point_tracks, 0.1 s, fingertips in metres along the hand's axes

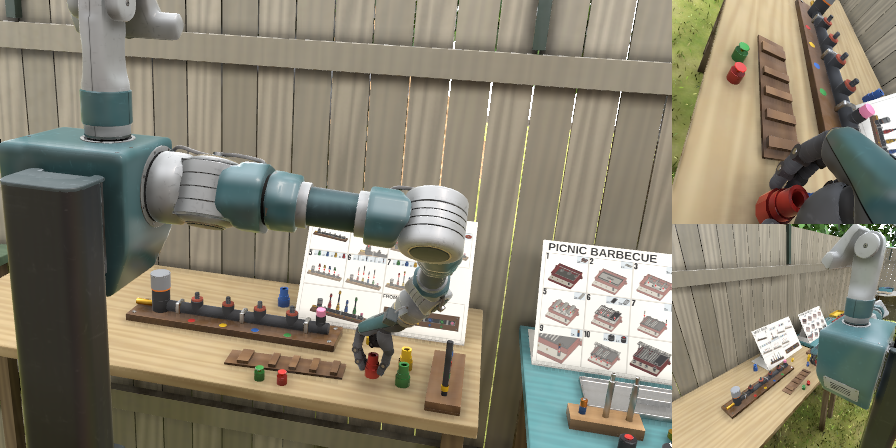R 75 294 1392, -5 95 30, -79 -22 57, 24, tips 15 26 124, 24 65 125, 6 66 126, -10 40 60, -21 40 54. Base. Camera 745, 5 -95 -30
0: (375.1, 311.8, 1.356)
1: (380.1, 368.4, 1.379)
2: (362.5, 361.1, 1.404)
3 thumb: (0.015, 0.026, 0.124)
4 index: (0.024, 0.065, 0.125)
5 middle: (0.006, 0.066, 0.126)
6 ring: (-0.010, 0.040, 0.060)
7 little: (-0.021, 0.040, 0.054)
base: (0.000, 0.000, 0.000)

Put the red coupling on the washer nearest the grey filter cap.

0: (374.0, 296.2, 1.348)
1: (375.9, 352.1, 1.376)
2: (364.2, 347.5, 1.392)
3 thumb: (0.016, 0.037, 0.122)
4 index: (0.023, 0.061, 0.124)
5 middle: (0.006, 0.060, 0.123)
6 ring: (-0.010, 0.041, 0.057)
7 little: (-0.021, 0.041, 0.052)
